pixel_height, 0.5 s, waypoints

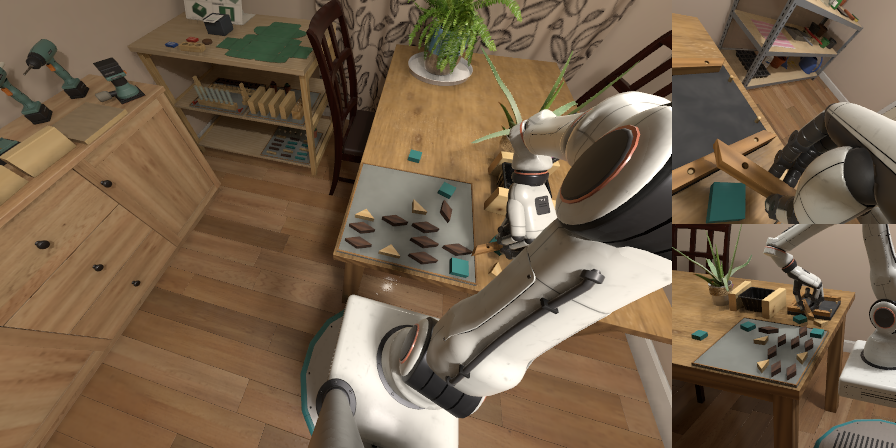R 480 582 296, -1 100 1, 22 1 -98, 16, tips 21 48 176, 34 85 178, 9 85 178, -15 61 80, -31 59 72. Base. Camera 668, 0 85 52, 100 0 0

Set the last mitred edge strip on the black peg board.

R565275085496543498486t503524492i498488496m499488495r500500500l501499500 B500500500
